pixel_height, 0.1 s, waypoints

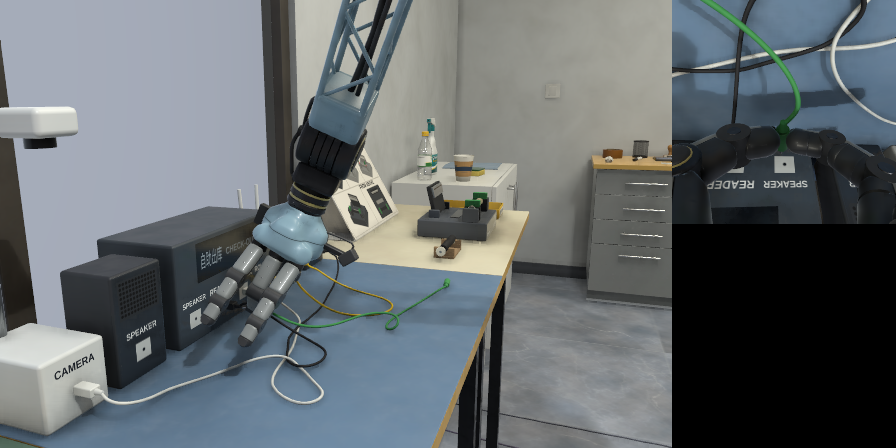R -119 316 853, -40 91 6, -30 -7 -95, 4, tips 0 -16 158, 30 119 162, 0 12 160, -30 119 162. Camera 382, 0 21 98, 100 1 0

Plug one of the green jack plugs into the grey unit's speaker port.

R240320046500501501496t500510494i500500500m500486492r500500500
